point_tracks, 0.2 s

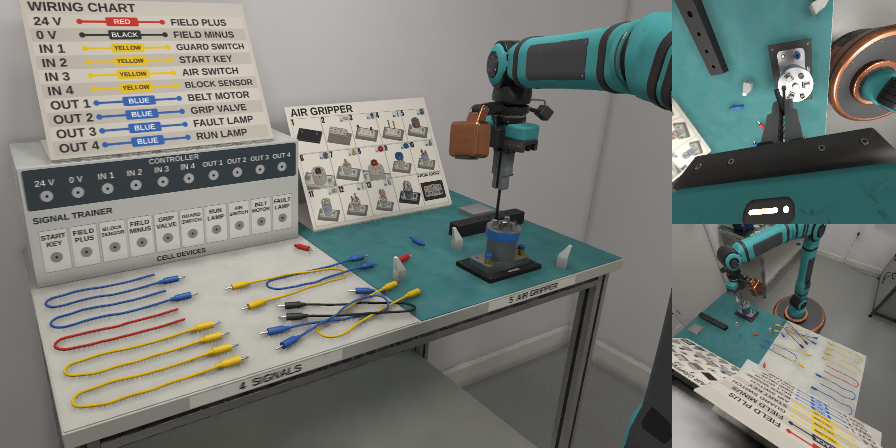R 322 -81 1123, -2 94 35, 58 30 -76, 4. Base. Camera 485, 2 -94 -35
0: (507.1, 120.4, 1.080)
1: (494.7, 180.1, 1.132)
2: (504.6, 183.1, 1.114)
base: (0.000, 0.000, 0.000)

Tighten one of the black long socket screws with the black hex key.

0: (507.6, 121.5, 1.081)
1: (498.2, 181.1, 1.133)
2: (501.0, 184.1, 1.114)
